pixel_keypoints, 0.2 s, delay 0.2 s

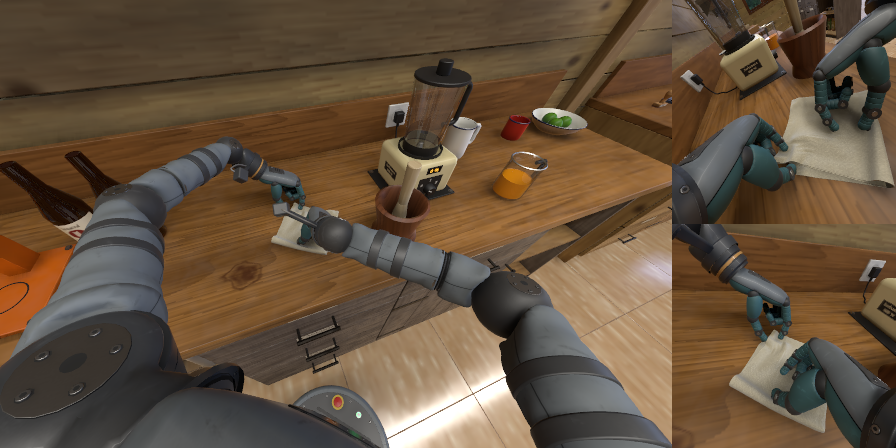R -89 28 592, -49 48 73, 18 -76 62, 13, tips 15 27 124, 15 66 125, 6 44 74, -10 41 66, -21 39 60. L -125 -48 661, 14 77 63, -94 29 -15, 12, tips 15 -28 124, 15 -66 125, 7 -44 74, -10 -40 66, -21 -39 59. Camera 489, 0 -65 -76

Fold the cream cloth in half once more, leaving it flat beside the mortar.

R485478501464523496467505504t500500500i500501500m500500500r500500500l500500500 L447418507455475507461472502t503470490i505529489m500500495r500500495l501500496
